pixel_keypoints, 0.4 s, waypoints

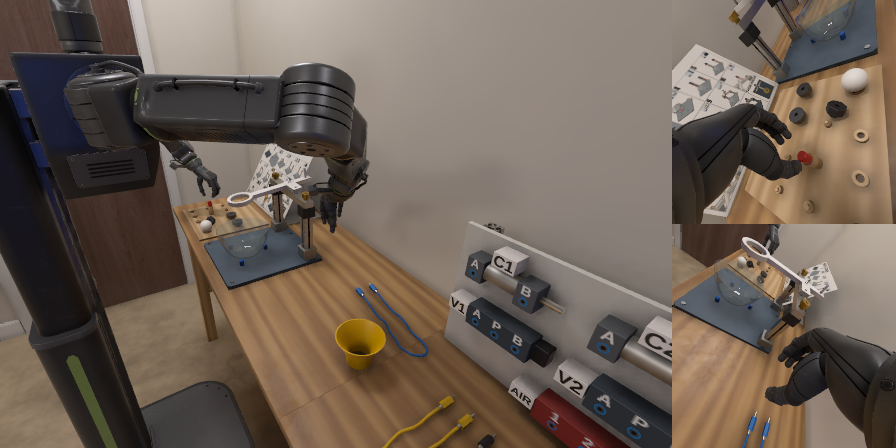R -17 0 856, -2 90 44, -30 -42 86, 38, tips 12 14 105, 18 65 106, 4 64 106, -11 66 103, -23 67 92. L -522 -123 1372, -1 90 44, -98 -11 19, 31, tips 13 -17 105, 20 -61 105, 5 -61 105, -8 -33 56, -18 -33 50. Base. Camera 590, 2 -90 -44

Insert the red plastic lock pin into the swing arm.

R493432500496507496489491504t500499500i500500500m500500500r500500500l500501500 L369415503369456502378458504t500499500i500500500m500501500l501500499 B500500500
